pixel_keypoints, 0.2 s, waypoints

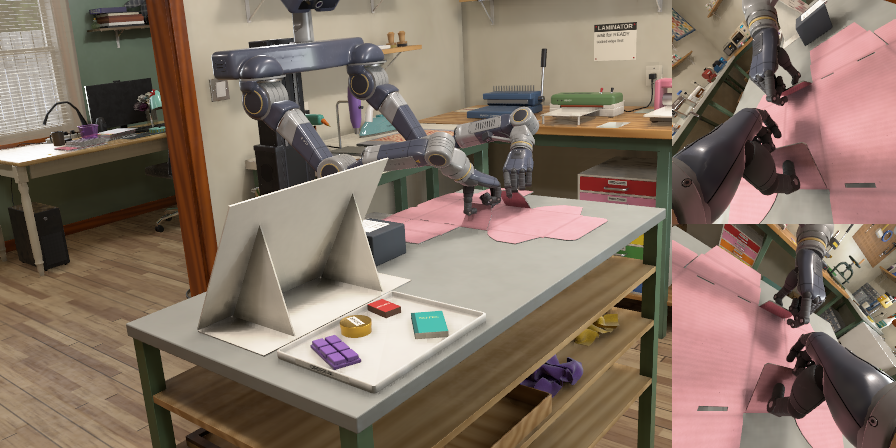R 389 -30 1853, 20 92 32, 87 -32 38, 23, tips 20 21 105, 16 75 108, 6 44 74, -10 40 66, -21 39 60. L 485 -69 1942, 3 99 14, 40 -14 91, 24, tips 18 -20 105, 16 -75 107, 6 -44 73, -9 -40 66, -21 -39 59. Base. Camera 1385, -9 -96 -27

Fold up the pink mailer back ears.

R641430504639498504654489505t497498501i500500500m500500500r500500500l500500500 L673410503675473505671476501t498501501i500500500m500500500r500500500l500501500 B500500500
